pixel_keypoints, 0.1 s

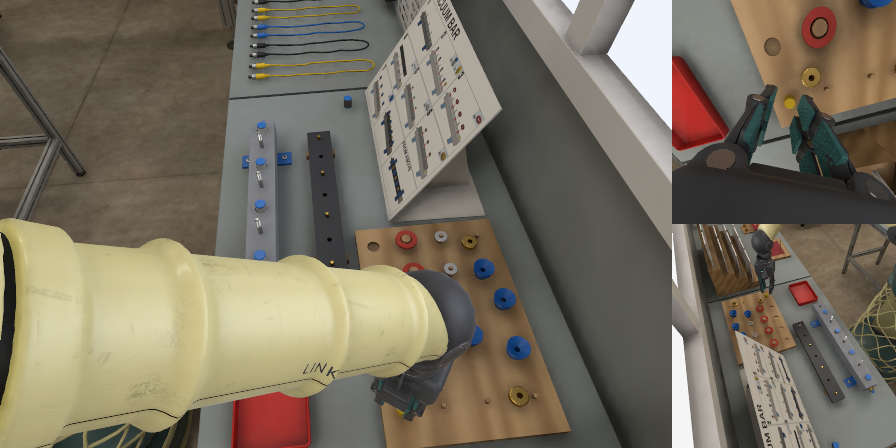R 88 224 580, 2 60 80, 87 38 -31, 29. Camera 668, -3 -60 -80

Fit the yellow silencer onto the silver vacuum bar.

R580718520554749517587776516
